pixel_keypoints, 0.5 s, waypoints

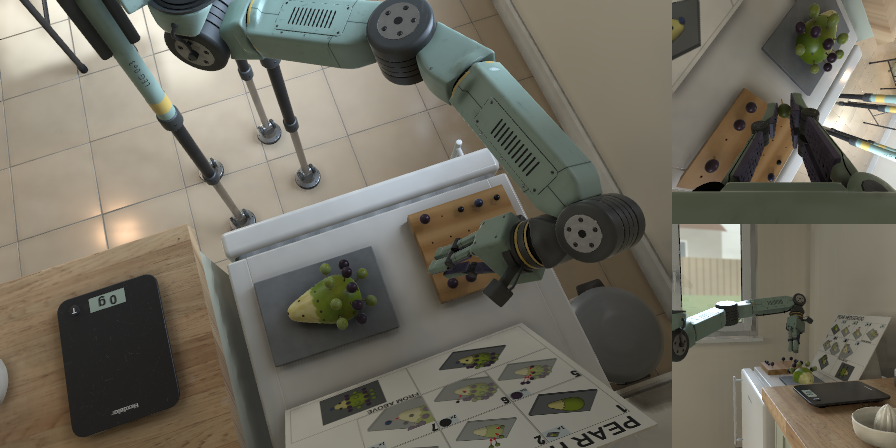R 172 63 743, -49 24 84, -74 -62 -25, 16. Base. Camera 1699, -6 -32 -94

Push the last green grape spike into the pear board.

R639545588572575542563567525 B500500500
